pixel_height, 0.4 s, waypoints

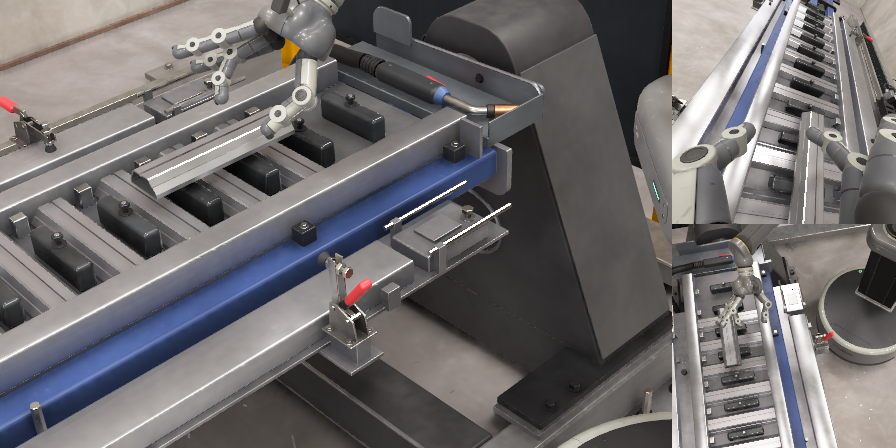R -174 748 1413, -61 64 -46, -74 -27 61, 68, tips 0 -51 176, 30 123 159, 0 41 178, -30 123 159. Camera 943, -3 56 83, 100 6 0

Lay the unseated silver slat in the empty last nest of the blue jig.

R234109143512520505508t500501500i500503497m500508501r500503497
